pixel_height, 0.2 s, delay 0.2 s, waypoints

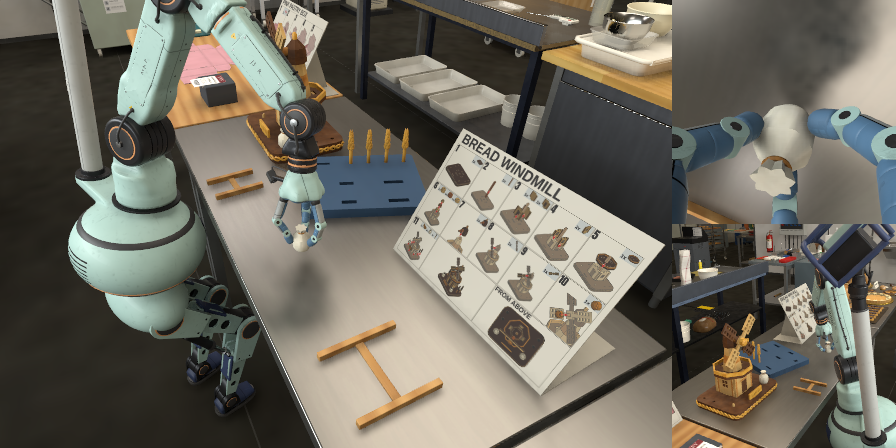R -76 635 775, -5 97 -26, 93 14 34, 35, tips 0 -24 147, 23 13 147, -23 14 147. Base. Camera 690, 0 61 79, 100 0 0

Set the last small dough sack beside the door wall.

R297217065500485501485t500503499i496497499m502498499 B500500500
